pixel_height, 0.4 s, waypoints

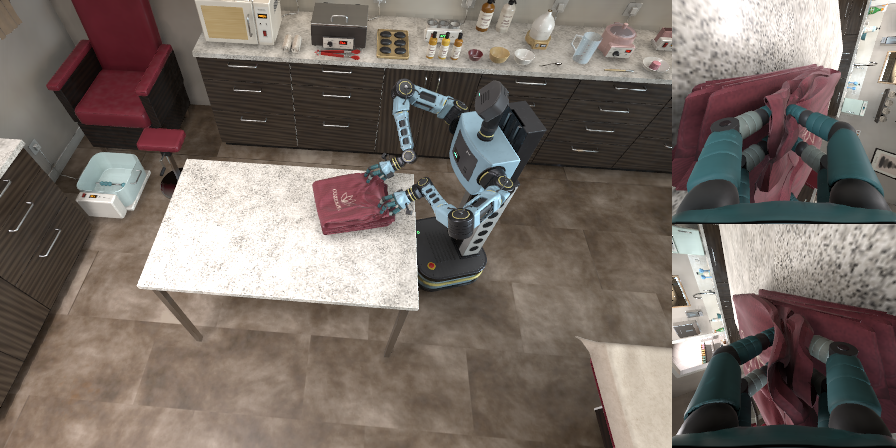R 168 1459 1249, -84 52 -18, 51 86 11, 2, tips 19 -8 128, 19 10 129, -19 10 130, -19 -7 128. L 222 1459 1068, -84 52 -18, -51 -86 -11, 2, tips 18 9 128, 19 -10 130, -19 -11 130, -19 7 128. Base. Camera 1540, 1 83 56, 100 -1 0

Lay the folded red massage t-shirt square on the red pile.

R367176095500500500528t500480503i500517501m500517501r500478503 L380207095500500500529t500519503i500482501m500483501r500521503 B500500500
